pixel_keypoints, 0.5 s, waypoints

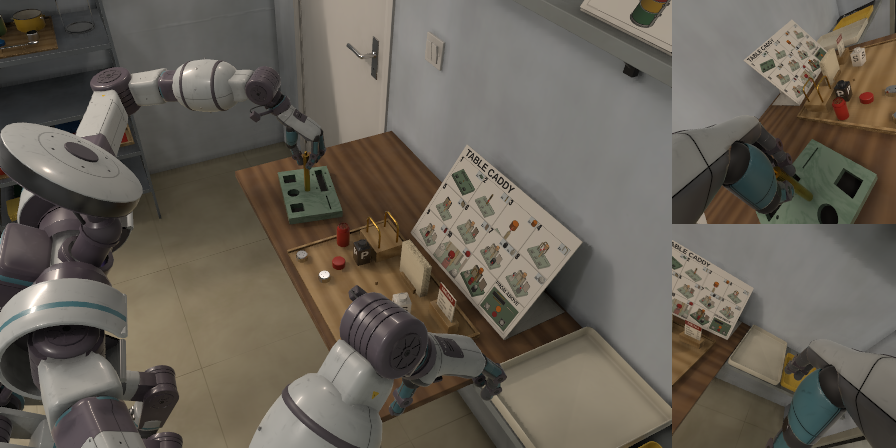R 163 264 879, 0 74 67, 96 -19 21, 119, tips 21 -13 152, 30 130 154, 6 130 155. L -90 -187 1674, 0 74 68, -98 -12 13, 5, tips 21 -44 153, 35 -70 155, 9 -70 154. Camera 1122, 0 -74 -67

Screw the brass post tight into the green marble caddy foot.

R614683499t500500500 L468351501468401503471406498t503484495i497512496m500509497
